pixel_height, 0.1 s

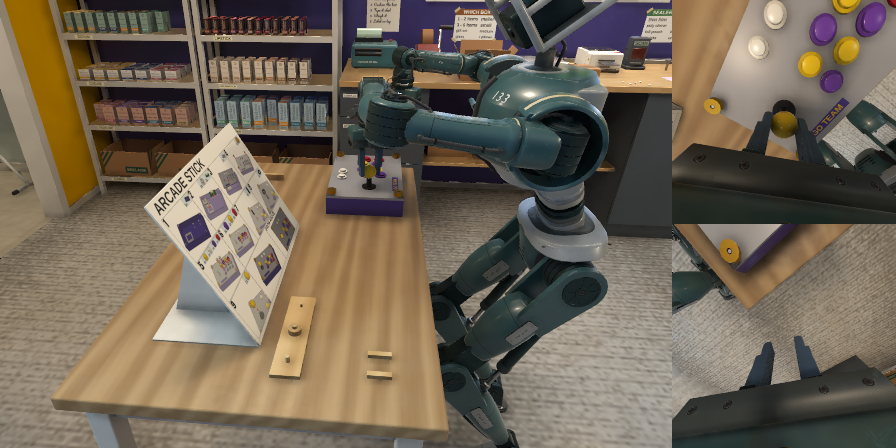R 208 450 1472, 0 100 0, -88 0 47, 29. L 88 469 1127, 0 100 0, 96 0 27, 32. Base. Camera 572, 0 49 87, 100 0 0

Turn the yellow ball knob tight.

R399124122 L368170102500500500510 B500500500
